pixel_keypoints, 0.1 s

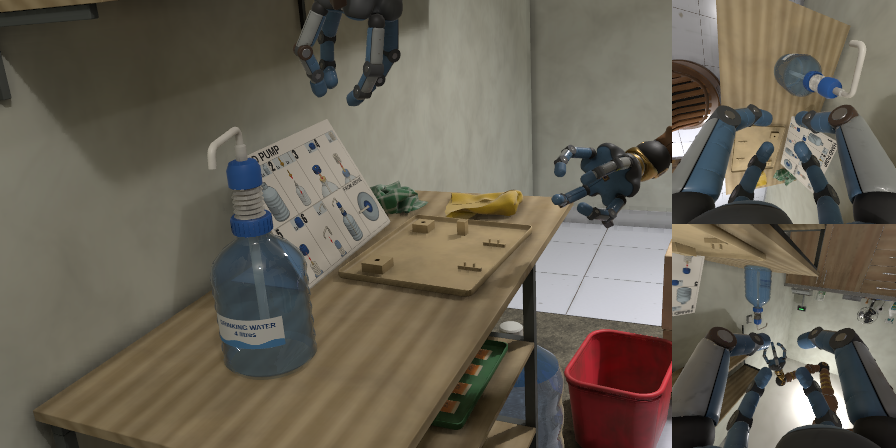R 462 -68 1453, -77 25 -58, 45 -44 -78, 60, tips 0 -40 179, 40 0 179, 0 39 179, -40 0 179. L 10 -204 1098, -17 87 46, -88 8 -48, 52, tips 0 36 179, 36 0 179, 0 -36 179, -35 0 179. Camera 615, -10 -94 -32

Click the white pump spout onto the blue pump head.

R769427500722460498748432502t500500500i500501500m500500500r500500500 L527169501489291500534290502t500500500i500500500m500500500r499500500
